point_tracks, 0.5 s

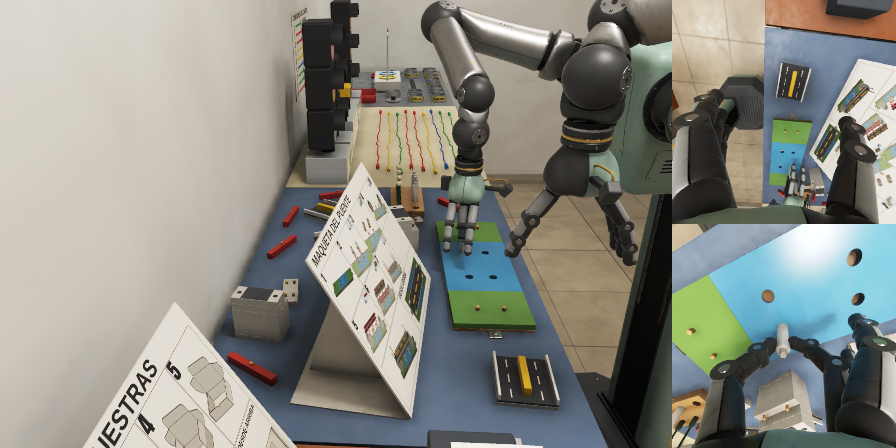R 292 21 1267, 4 91 40, -39 39 -84, 10, tips 0 -16 144, 23 78 145, 0 12 146, -23 78 145. L 324 32 777, 3 90 43, -100 0 7, 126, tips 0 76 145, 23 -74 147, 0 -74 147, -23 -74 147. Base. Camera 636, -3 -90 -43
0: (466.6, 182.4, 1.218)
1: (464.8, 229.6, 1.280)
2: (462.2, 234.9, 1.254)
3: (0.000, -0.016, 0.144)
4: (0.023, 0.078, 0.145)
5: (0.000, 0.012, 0.146)
6: (-0.023, 0.078, 0.145)
10: (580.6, 164.4, 0.726)
11: (513.9, 246.2, 0.782)
12: (621.6, 246.1, 0.772)
13: (0.000, 0.076, 0.145)
14: (0.023, -0.074, 0.147)
15: (0.000, -0.074, 0.147)
16: (-0.023, -0.074, 0.147)
base: (0.000, 0.000, 0.000)

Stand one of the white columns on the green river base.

0: (466.4, 185.5, 1.222)
1: (464.1, 233.3, 1.279)
2: (462.4, 236.9, 1.262)
3: (0.000, -0.005, 0.140)
4: (0.023, 0.077, 0.145)
5: (0.000, -0.006, 0.138)
6: (-0.023, 0.077, 0.145)
10: (580.7, 164.4, 0.726)
11: (513.9, 246.2, 0.782)
12: (621.6, 246.1, 0.772)
